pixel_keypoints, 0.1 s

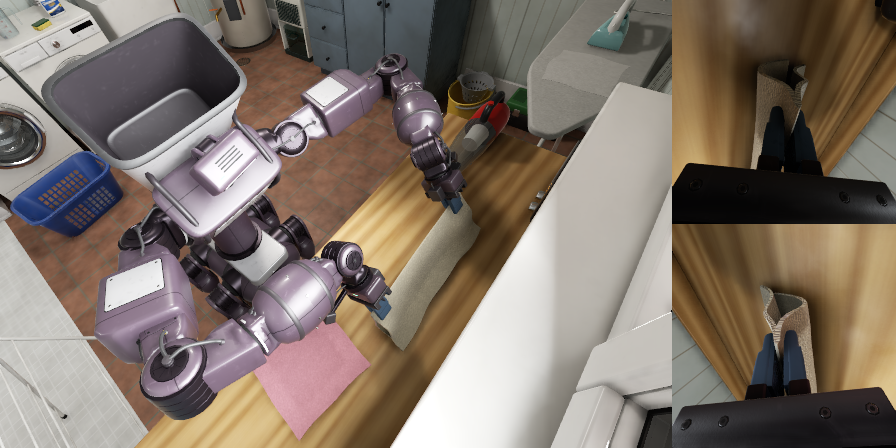R 104 197 756, 53 73 44, -59 -6 81, 5. L 321 -48 893, 54 72 44, 58 6 -81, 5. Camera 820, -11 -56 -82

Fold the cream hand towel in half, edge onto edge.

R502569564534621548529619541 L582422554605471542600472535
